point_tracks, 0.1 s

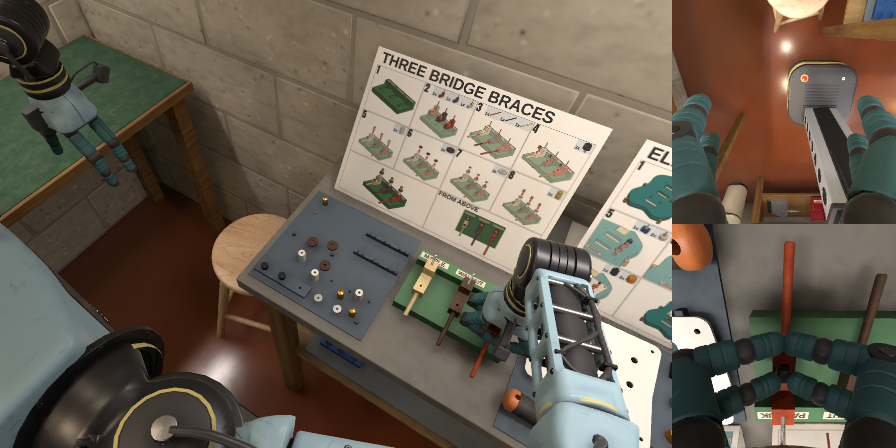R 260 184 696, -3 59 81, -86 -43 28, 0, tips 19 -6 108, 19 6 108, -19 10 109, -19 -10 109. L -404 -112 695, -2 59 81, 86 43 -29, 112, tips 19 66 131, 19 -66 131, -19 -66 131, -19 66 131. Base. Camera 1553, 2 -59 -81
0: (519.2, 302.7, 0.599)
1: (497.4, 337.0, 0.693)
2: (485.7, 331.0, 0.699)
3: (0.019, -0.006, 0.108)
4: (0.019, 0.006, 0.108)
5: (-0.019, 0.010, 0.109)
6: (-0.019, -0.010, 0.109)
10: (53.8, 94.8, 0.598)
11: (119.4, 171.0, 0.676)
12: (64.6, 140.5, 0.714)
13: (0.019, 0.066, 0.131)
14: (0.019, -0.066, 0.131)
15: (-0.019, -0.066, 0.131)
16: (-0.019, 0.066, 0.131)
base: (0.000, 0.000, 0.000)

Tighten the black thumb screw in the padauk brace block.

0: (517.5, 302.2, 0.600)
1: (495.5, 337.3, 0.693)
2: (484.6, 329.8, 0.700)
3: (0.019, -0.004, 0.106)
4: (0.019, 0.002, 0.105)
5: (-0.019, 0.003, 0.104)
6: (-0.019, -0.003, 0.104)
10: (53.9, 94.7, 0.598)
11: (119.5, 170.9, 0.676)
12: (64.8, 140.4, 0.714)
